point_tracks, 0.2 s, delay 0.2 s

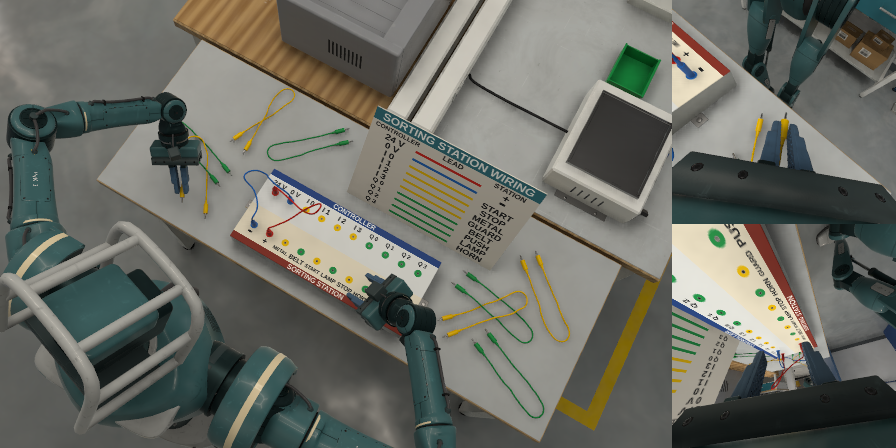R 57 142 1340, -46 -21 86, -70 68 -21, 50. L -382 -89 1495, -1 84 54, -100 -1 0, 10. Base. Camera 1511, 1 -28 -96
0: (390.1, 304.9, 1.237)
1: (371.5, 276.0, 1.347)
2: (349.8, 298.2, 1.333)
10: (173.9, 142.5, 1.431)
11: (174.5, 186.9, 1.495)
12: (186.7, 187.0, 1.495)
base: (0.000, 0.000, 0.000)

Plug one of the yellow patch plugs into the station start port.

10: (166.9, 126.4, 1.366)
11: (170.3, 170.1, 1.443)
12: (178.8, 170.5, 1.443)
